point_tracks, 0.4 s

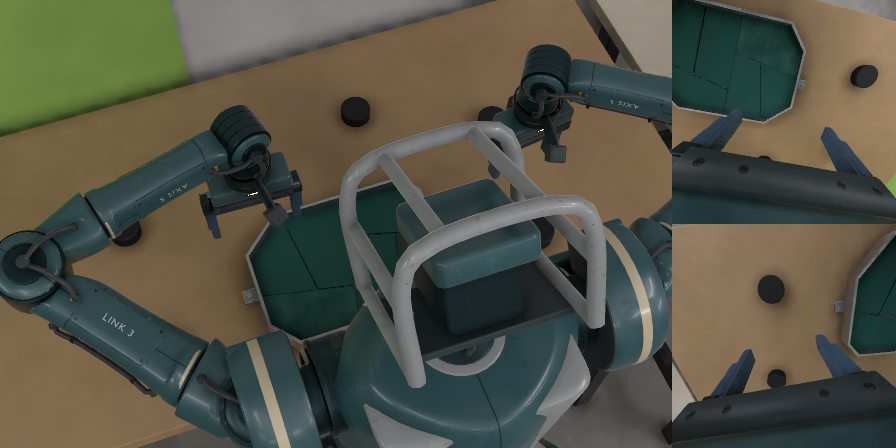R 289 -102 1425, 1 49 87, -90 38 -21, 86. L -117 -9 1333, 2 49 87, -96 26 -13, 110. Base. Camera 1329, -2 -49 -87
0: (533.7, 111.0, 1.321)
1: (549.0, 144.9, 1.436)
2: (490.8, 169.9, 1.414)
10: (246.4, 172.8, 1.229)
11: (211.6, 228.9, 1.325)
12: (297.4, 205.5, 1.342)
base: (0.000, 0.000, 0.000)

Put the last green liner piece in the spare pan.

done
